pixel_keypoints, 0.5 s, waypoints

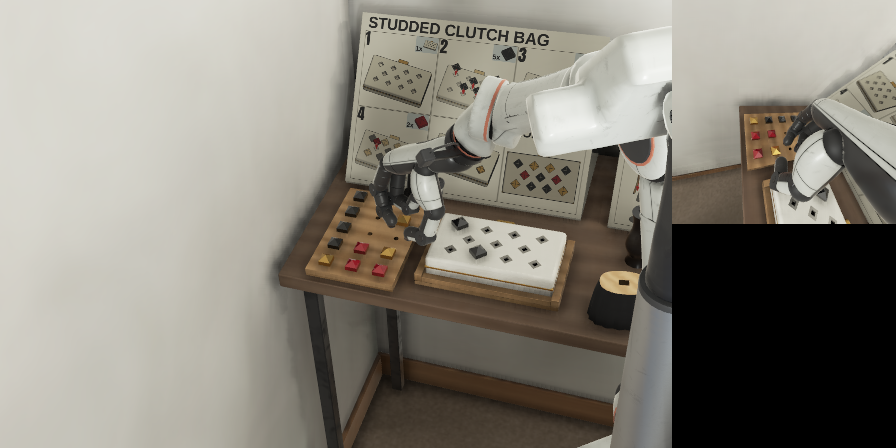R 103 15 1465, -11 87 48, -57 -45 68, 12, tips 25 43 155, 25 91 156, 9 62 104, -14 58 90, -30 56 84. Camera 1026, -9 -76 -65

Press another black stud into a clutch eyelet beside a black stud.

R517409530510516528500504525t500500500i500499500m500500501r500500503l500500500
